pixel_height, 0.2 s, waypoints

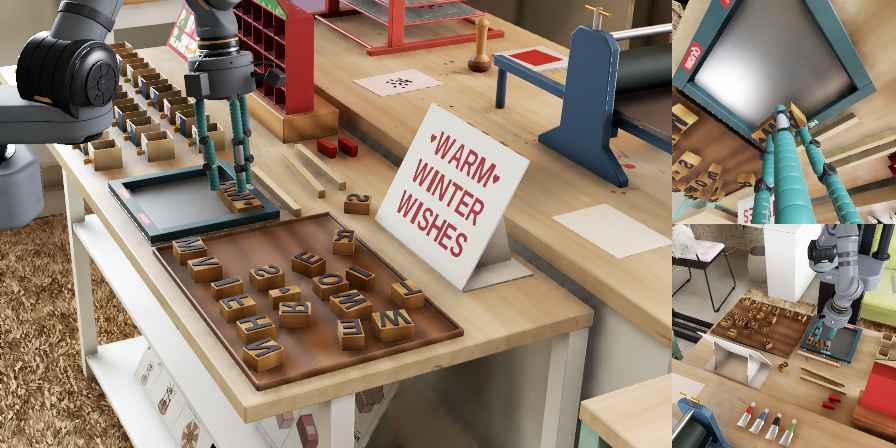R -153 723 1623, 10 98 -19, -44 21 87, 47. Base. Camera 766, 1 44 90, 100 -1 0

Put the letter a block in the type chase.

R234180041500500500495
